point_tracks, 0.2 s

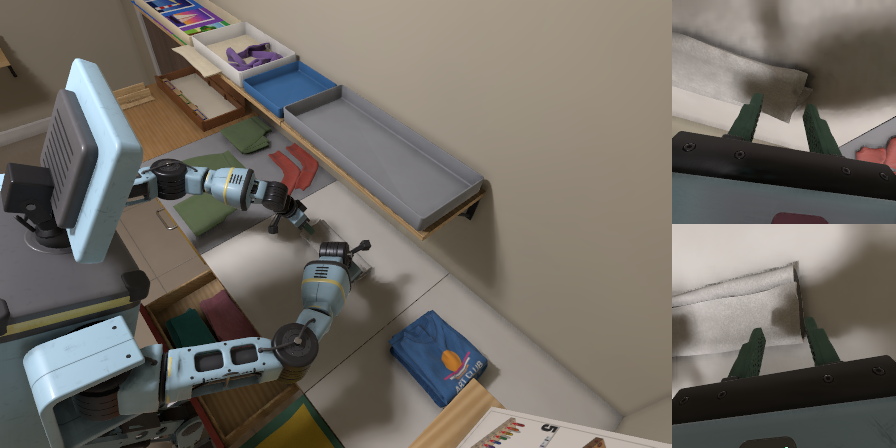R 45 146 1220, 23 31 92, 66 64 -38, 48. L -104 8 1336, 39 44 81, -62 -52 59, 49. Base. Camera 1831, 3 -66 -75
0: (340.8, 260.6, 1.110)
1: (341.9, 261.7, 1.233)
2: (356.3, 276.4, 1.208)
10: (288.4, 209.0, 1.239)
11: (299.6, 220.2, 1.356)
12: (310.9, 230.7, 1.316)
base: (0.000, 0.000, 0.000)

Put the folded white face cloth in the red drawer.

0: (344.4, 258.7, 1.118)
1: (345.9, 259.2, 1.242)
2: (360.1, 273.8, 1.216)
10: (292.1, 207.8, 1.248)
11: (303.4, 218.7, 1.365)
12: (314.7, 229.0, 1.324)
